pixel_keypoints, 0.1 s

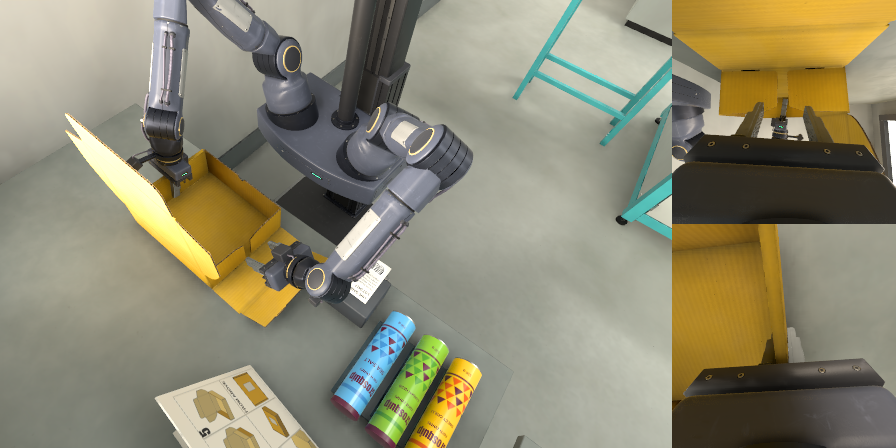R -438 -90 1069, -22 62 76, -77 -59 26, 9. L -171 70 920, -70 -20 68, -67 53 -53, 56. Base. Camera 927, 11 -52 -84

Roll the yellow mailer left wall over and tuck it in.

R334402504340454504336447502 L465570478420560483445540485 B500500500
